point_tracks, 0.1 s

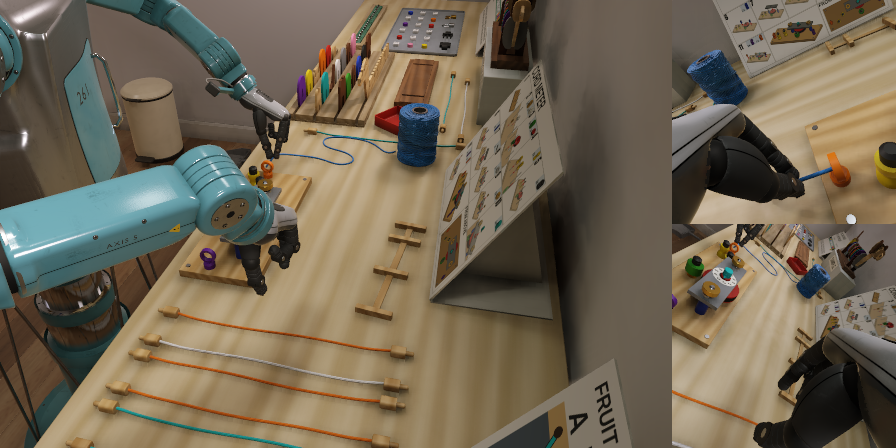R -84 65 744, 1 80 59, 47 -53 71, 25, tips 15 19 124, 15 75 125, 7 43 74. L -137 -156 1219, 1 94 35, -100 0 2, 0, tips 15 -40 126, 17 -54 126, 7 -45 63. Base. Camera 643, -1 -81 -59
0: (264.7, 196.4, 0.673)
1: (262.5, 281.8, 0.728)
2: (281.0, 261.9, 0.760)
3: (0.015, 0.019, 0.124)
4: (0.015, 0.075, 0.125)
5: (0.007, 0.043, 0.074)
10: (269.6, 95.4, 1.177)
11: (267.6, 151.5, 1.219)
12: (276.8, 151.4, 1.219)
13: (0.015, -0.040, 0.126)
14: (0.017, -0.054, 0.126)
15: (0.007, -0.045, 0.063)
base: (0.000, 0.000, 0.000)

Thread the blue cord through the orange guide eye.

0: (264.6, 196.4, 0.673)
1: (262.6, 281.8, 0.728)
2: (280.9, 261.9, 0.760)
4: (0.015, 0.074, 0.125)
10: (269.0, 96.8, 1.174)
11: (267.0, 153.0, 1.216)
12: (276.2, 153.0, 1.216)
13: (0.016, -0.052, 0.122)
14: (0.019, -0.041, 0.123)
